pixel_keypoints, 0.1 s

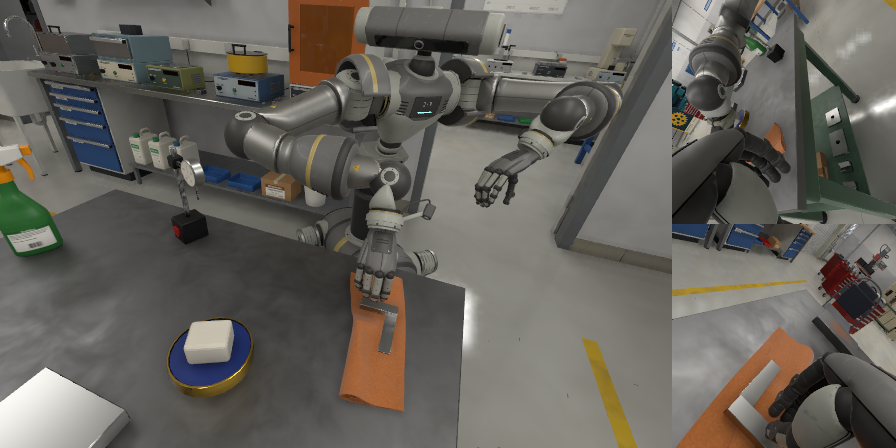R 81 124 572, -5 85 53, -19 51 -84, 3, tips 12 31 104, 18 47 105, 3 48 105, -10 47 102, -23 46 92. L 342 -52 684, -4 92 38, 99 -3 17, 48, tips 12 -9 105, 18 -70 105, 3 -70 106, -10 -70 102, -23 -72 92. Camera 453, 6 -84 -53

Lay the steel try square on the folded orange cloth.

R553519501544596497543606505t500500501i500500500m500500500r500501500l499503500 L669378500669462499642463501t500500500i500500500r499500500l499501500
